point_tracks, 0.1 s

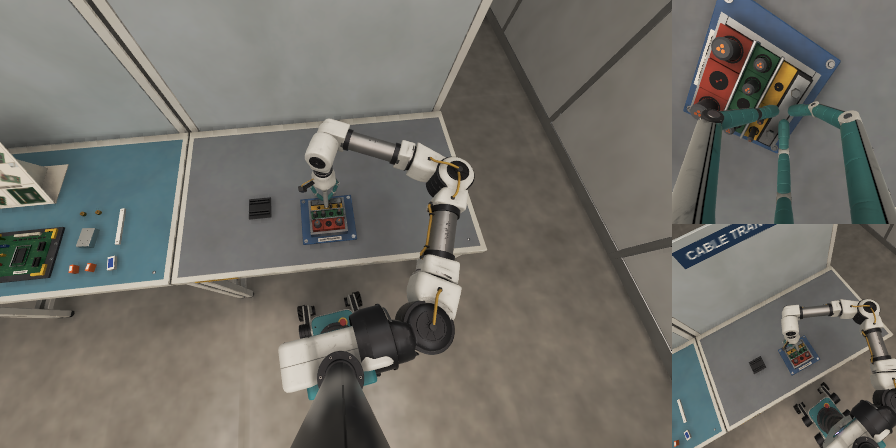R -40 -93 971, 0 36 93, -11 -93 36, 13, tips 0 -14 199, 11 6 199, -10 6 199. Base. Camera 944, 0 -36 -93
0: (323.2, 182.9, 0.859)
1: (325.0, 202.6, 0.965)
2: (324.2, 194.9, 0.977)
3: (0.000, -0.014, 0.199)
4: (0.011, 0.006, 0.199)
5: (-0.010, 0.006, 0.199)
base: (0.000, 0.000, 0.000)

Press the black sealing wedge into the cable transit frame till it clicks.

0: (323.4, 184.6, 0.868)
1: (325.1, 202.5, 0.976)
2: (324.6, 197.9, 0.983)
3: (0.000, -0.010, 0.199)
4: (0.007, 0.004, 0.199)
5: (-0.007, 0.004, 0.200)
